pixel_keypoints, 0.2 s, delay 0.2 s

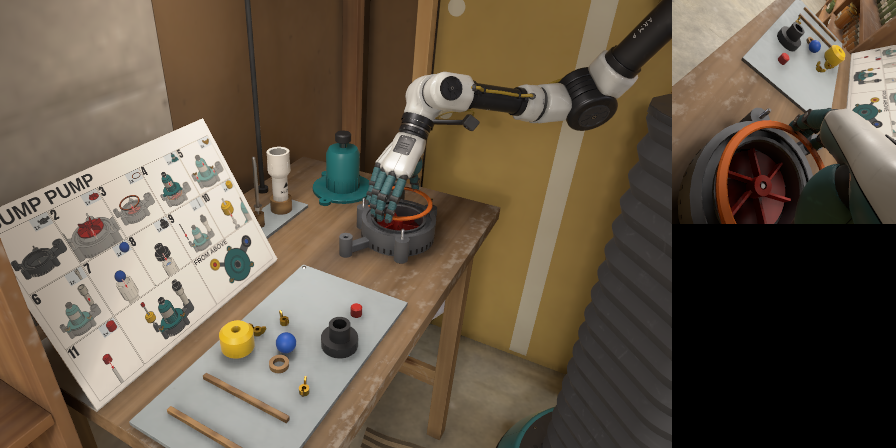R 131 -41 1077, -5 84 54, -52 44 -73, 96, tips 15 -24 116, 21 115 119, 5 116 120, -13 110 120, -28 106 101. Base. Camera 1410, 0 -85 -52

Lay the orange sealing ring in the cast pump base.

R571400503574462504549497505t497502501i499491503m500494502r501495501 B500500500
